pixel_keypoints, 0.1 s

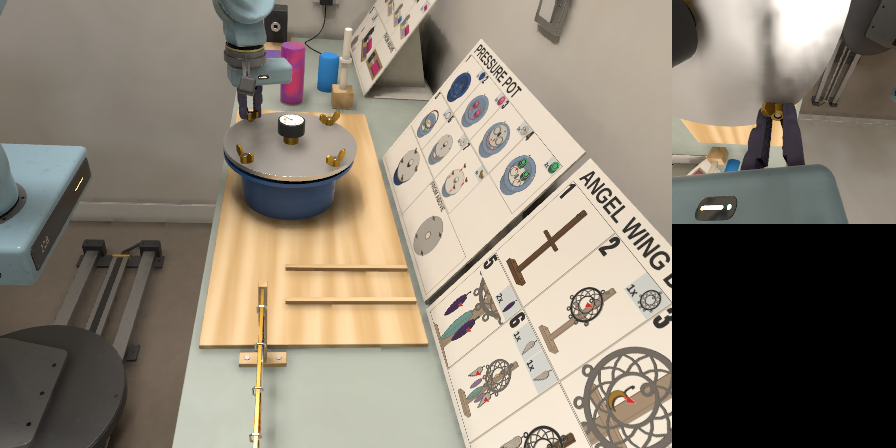R -160 -201 920, -8 79 60, -92 17 -35, 13. Base. Camera 549, 8 -79 -60

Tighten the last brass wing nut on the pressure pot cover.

R409229502416329498405330506 B500500500
